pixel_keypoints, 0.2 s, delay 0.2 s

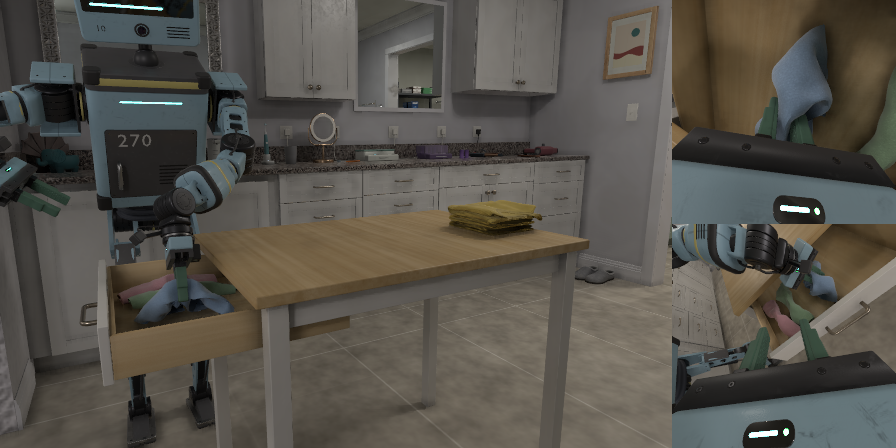R -592 -42 962, 79 48 39, 12 50 -86, 43. L -331 158 973, 17 95 -25, -40 30 86, 16. Base. Camera 1017, -1 -98 -18

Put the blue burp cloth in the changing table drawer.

R163426500228461497218479503 L343532503349614503350611509 B500500500
